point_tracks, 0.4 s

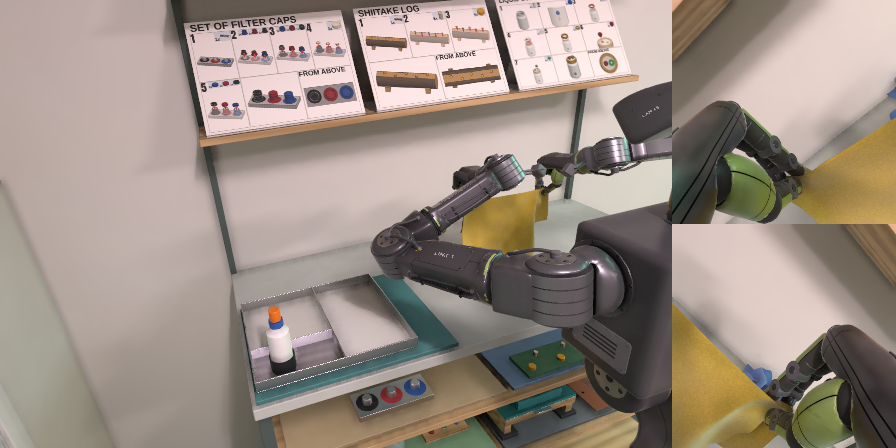R 561 -100 1173, -2 65 76, -46 -68 57, 0, tips 14 31 123, 25 45 124, 6 44 124, -10 43 56, -22 42 51. L 353 -67 1136, -3 64 77, 19 76 -62, 0, tips 16 -37 124, 24 -47 125, 6 -42 122, -10 -43 56, -22 -42 51. Base. Camera 699, -9 -91 -41
0: (557.5, 153.0, 1.082)
1: (541.8, 189.1, 1.167)
2: (536.5, 184.5, 1.179)
3: (0.014, 0.031, 0.123)
4: (0.025, 0.045, 0.124)
5: (0.006, 0.044, 0.124)
6: (-0.010, 0.043, 0.056)
7: (-0.022, 0.042, 0.051)
10: (481.0, 164.3, 1.044)
11: (469.1, 200.7, 1.130)
12: (466.2, 195.2, 1.143)
13: (0.016, -0.037, 0.124)
14: (0.024, -0.047, 0.125)
15: (0.006, -0.042, 0.122)
16: (-0.010, -0.043, 0.056)
17: (-0.022, -0.042, 0.051)
base: (0.000, 0.000, 0.000)

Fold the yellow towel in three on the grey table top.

0: (556.3, 145.8, 1.079)
1: (538.7, 181.6, 1.168)
2: (533.3, 177.0, 1.178)
3: (0.018, 0.061, 0.111)
4: (0.017, 0.032, 0.117)
5: (0.004, 0.031, 0.116)
7: (-0.021, 0.042, 0.051)
10: (482.3, 158.5, 1.031)
11: (468.8, 195.0, 1.119)
12: (465.6, 189.5, 1.131)
13: (0.019, -0.069, 0.107)
14: (0.018, -0.031, 0.117)
15: (0.004, -0.031, 0.115)
17: (-0.021, -0.041, 0.052)
